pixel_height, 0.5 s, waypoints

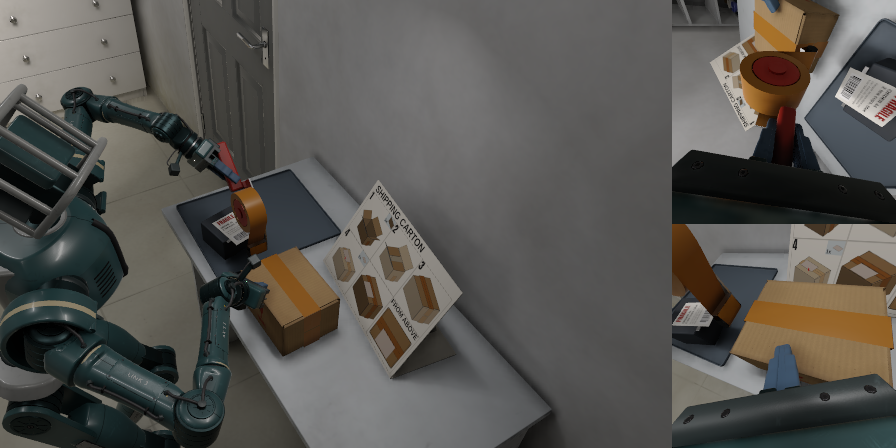R -122 1187 990, 38 66 65, 87 -1 -50, 0. L -213 1052 1237, 78 58 -23, -39 74 56, 22. Base. Camera 1327, 4 70 72, 100 -5 0

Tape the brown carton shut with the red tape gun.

R261288132499500501500 L229167302495500496478 B500500500
